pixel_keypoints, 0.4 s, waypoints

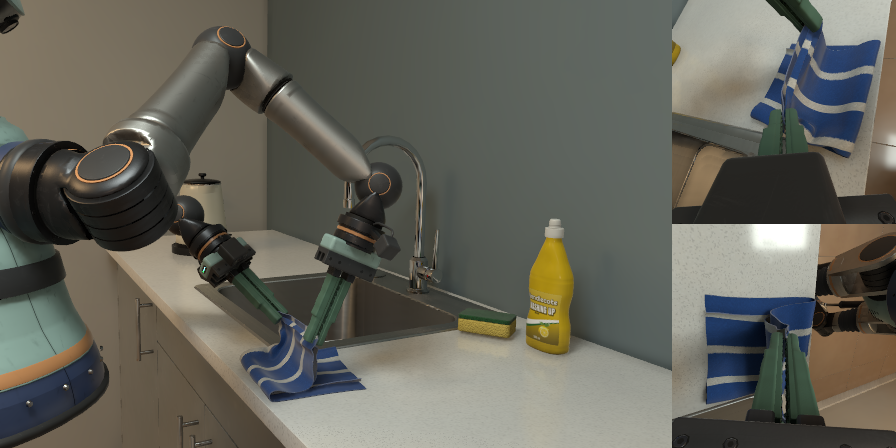R -29 156 874, -39 92 -3, -84 -37 -41, 3. L -93 141 978, 70 68 -22, -62 42 -66, 3. Camera 1260, 2 -99 -13

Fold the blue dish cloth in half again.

R493527486464648485453642486 L383532498422620493435608496
